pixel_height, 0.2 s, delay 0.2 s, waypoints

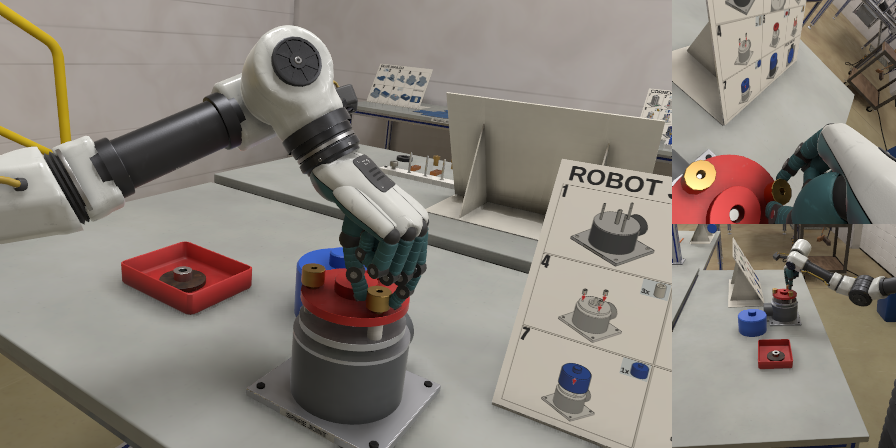R 60 235 478, 0 100 1, 92 0 -39, 9, tips 14 30 124, 16 64 125, 6 45 63, -10 43 56, -22 42 50. Base. Camera 387, 3 33 94, 100 -8 0

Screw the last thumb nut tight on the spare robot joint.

R378292151499499501507t500495500i500505500m500500501r500500500l500500501 B500500500
